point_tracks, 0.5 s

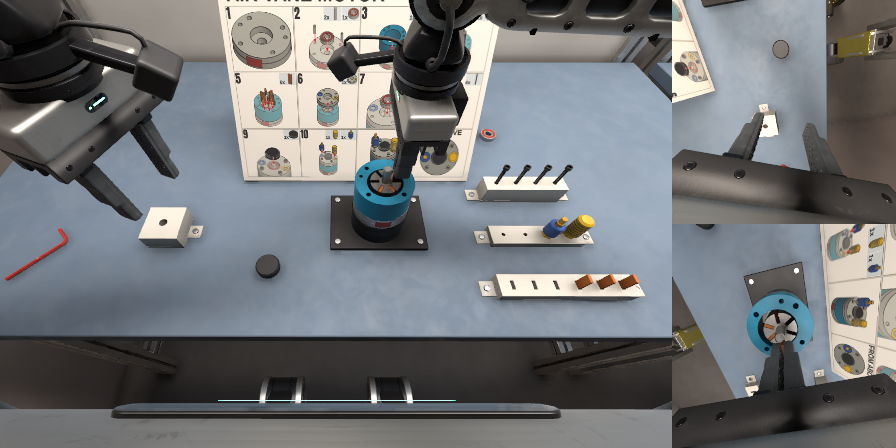R 90 -78 404, 0 54 84, -1 -84 54, 3. L -199 -39 316, 0 54 84, -36 78 -50, 50. Base. Head 0 57. Camera 437, 0 -54 -84
0: (423.4, 82.2, 0.303)
1: (402.8, 171.8, 0.398)
2: (400.6, 159.4, 0.410)
10: (56.9, 77.6, 0.215)
11: (121.9, 211.2, 0.298)
12: (167.4, 163.1, 0.333)
base: (0.000, 0.000, 0.000)
head: (0.000, 1.000)

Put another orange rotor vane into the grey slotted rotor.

0: (420.5, 93.6, 0.314)
1: (400.9, 177.4, 0.409)
2: (399.1, 166.6, 0.420)
head: (0.000, 0.998)
